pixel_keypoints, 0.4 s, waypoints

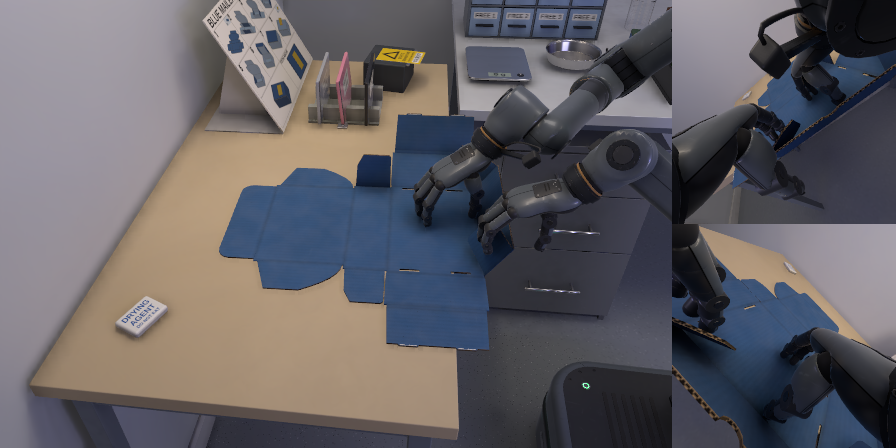R 212 -19 1096, 2 78 62, -99 10 -10, 72, tips 17 2 124, 28 91 125, 6 91 125, -17 92 121. L 295 25 977, -10 77 63, 99 15 -2, 73, tips 17 -2 124, 28 -92 125, 6 -92 125, -17 -91 121. Base. Camera 699, -3 -78 -63

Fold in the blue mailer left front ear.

R618410507637486506586494507t505502500i500500500m500508501r500500500 L695436502699529502647518502t500500500i500502500m500500500r500500500 B500500500
